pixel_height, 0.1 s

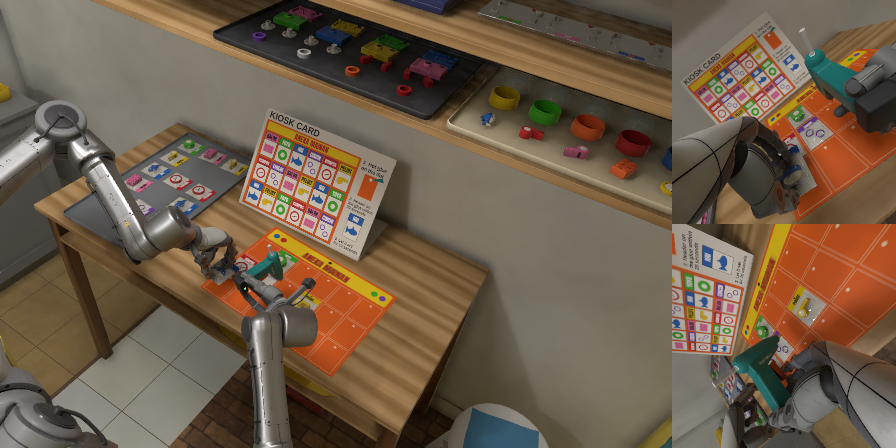R -113 935 806, -74 -4 67, 26 90 35, 44, tips 14 24 137, 26 106 137, 8 64 128, -14 64 126. L -203 995 891, 0 100 0, -60 0 -80, 42, tips 14 -21 134, 26 -79 136, 7 -79 135, -11 -46 60. Base. Camera 1063, 6 68 74, 100 -9 0

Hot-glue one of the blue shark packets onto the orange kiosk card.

R249279128500500500485t508543486i500505498m498485492r502484492 L220277040500497500485t499486497i498508499m499506498r500501500 B500500500
